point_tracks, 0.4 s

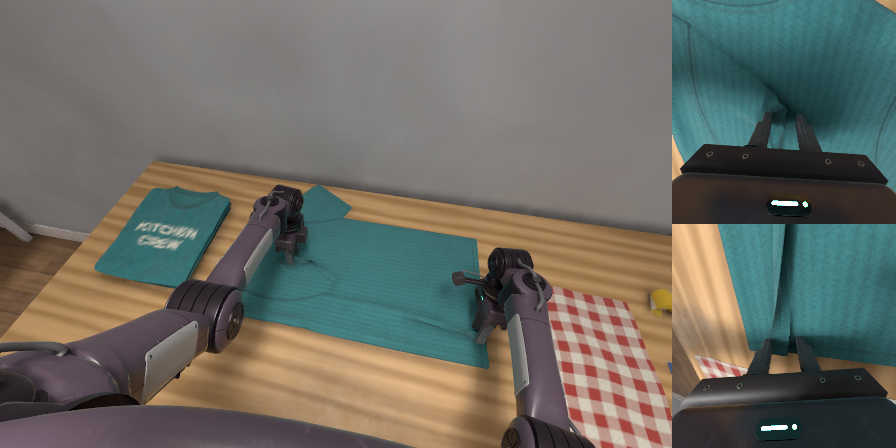R 348 262 759, -7 85 52, 19 -50 85, 35. L -124 89 899, -2 70 71, 20 -70 69, 34. Base. Head 12 52. Camera 1605, 0 -62 -79
0: (494.6, 294.4, 0.697)
1: (480.4, 339.7, 0.736)
2: (475.9, 321.9, 0.782)
10: (288.3, 225.0, 0.814)
11: (294.7, 246.9, 0.918)
12: (289.0, 261.3, 0.881)
base: (0.000, 0.000, 0.000)
head: (0.202, 0.900)

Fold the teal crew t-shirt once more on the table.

0: (495.5, 291.4, 0.696)
1: (480.0, 333.8, 0.745)
2: (476.2, 315.3, 0.789)
10: (288.6, 222.8, 0.814)
11: (295.7, 241.7, 0.924)
12: (290.5, 256.8, 0.890)
